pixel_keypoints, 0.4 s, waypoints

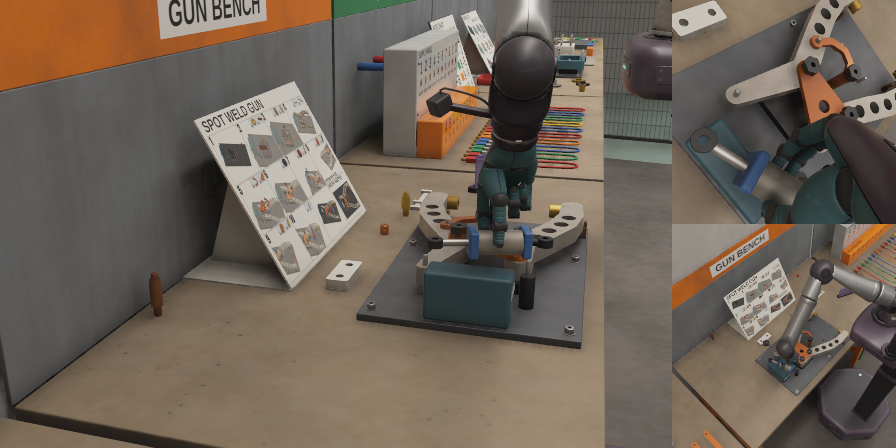R 219 18 1052, 1 100 -3, 1 2 100, 27, tips 16 25 124, 24 67 126, 7 68 125, -10 42 56, -22 42 51. Base. Camera 487, -1 -95 -32

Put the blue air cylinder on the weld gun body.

R651390544644514555646515538t503525492i498487497m499487494r500500501l501500500 B500500500
